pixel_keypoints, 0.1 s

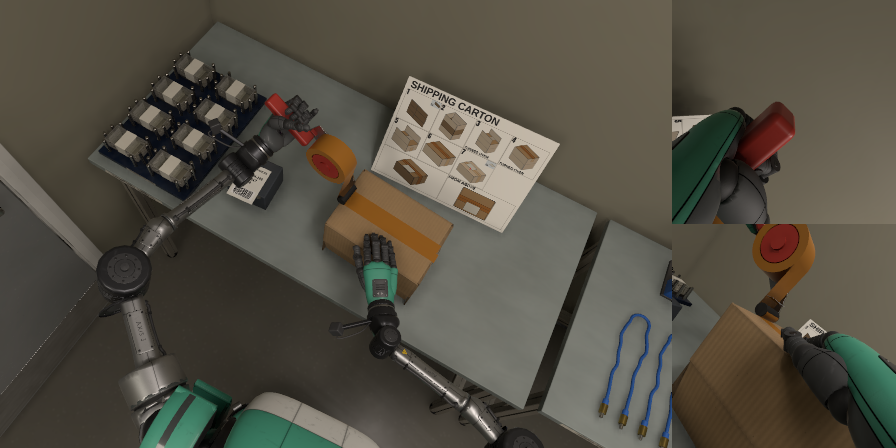R 76 97 1228, -7 -26 96, 2 -97 -26, 3, tips 46 97 88, 20 114 120, 3 117 123, -15 112 119, -33 104 102. L -59 -267 1100, 77 -37 -53, -20 64 -74, 46, tips -14 23 111, 21 -40 64, 5 -37 65, -8 -32 62, -24 -82 96. Base. Camera 2122, 8 -42 -91

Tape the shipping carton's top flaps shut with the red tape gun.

R537584510530565509531555511t499500501i496489505m496486503r497494504l500502499 L435358510468331508476308513t502506497i500497500m500499499r500499498l500500500
